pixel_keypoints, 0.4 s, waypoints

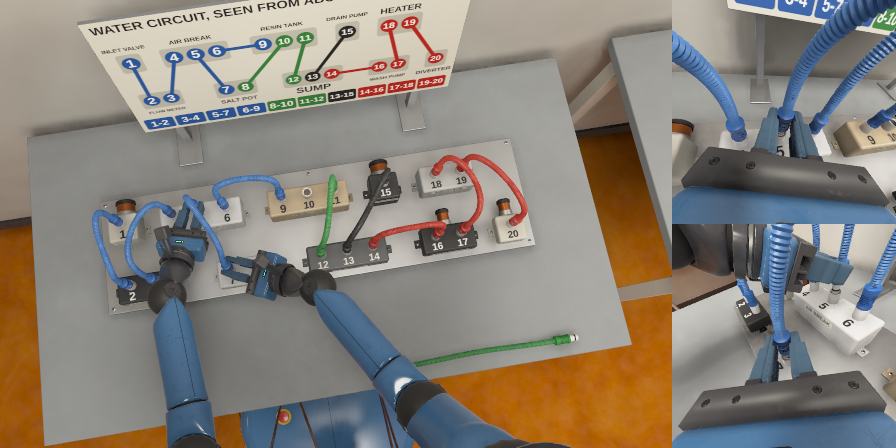R -231 94 1262, -87 -15 46, 27 -94 20, 20. L -313 -34 1261, 8 -79 60, 100 9 -2, 20. Base. Camera 1361, 0 -21 -98

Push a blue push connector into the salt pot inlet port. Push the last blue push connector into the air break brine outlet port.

R440579516395571517397558513 L346545516364479515356477515 B500500500
